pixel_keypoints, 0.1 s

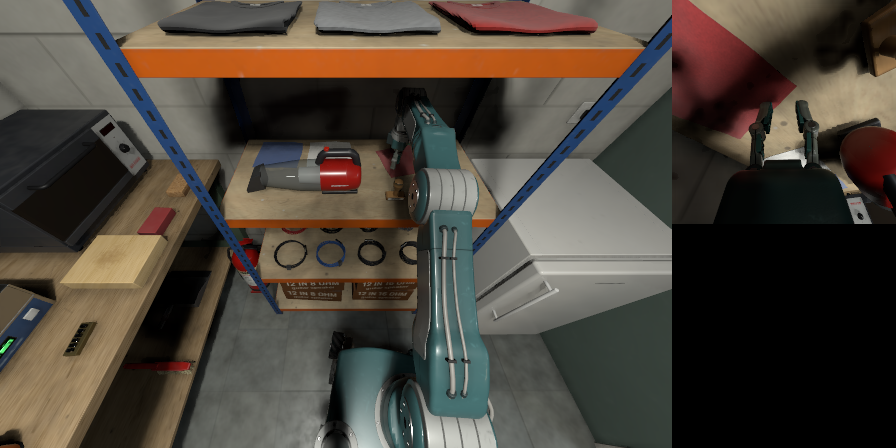R 205 -210 773, 0 62 79, -52 67 -53, 26. Base. Camera 1476, 0 -62 -78

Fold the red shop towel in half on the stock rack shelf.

R566362505560405505555416504 B500500500
